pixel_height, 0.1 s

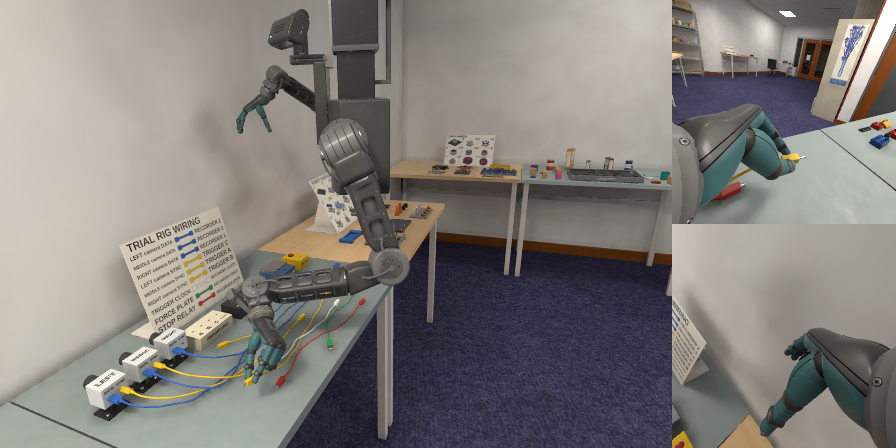R -328 129 1665, 0 100 0, -100 0 3, 96, tips 15 -12 123, 21 106 124, 4 106 125, -13 107 122. L -210 608 785, -32 71 -63, -81 14 57, 2, tips 16 -32 125, 16 -54 126, 7 -45 62, -10 -43 56. Base. Camera 681, -1 30 95, 100 4 0

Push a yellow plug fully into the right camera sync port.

R254129552 L248368082491518497498t501490497i502511496m500500500r500501500 B500500500
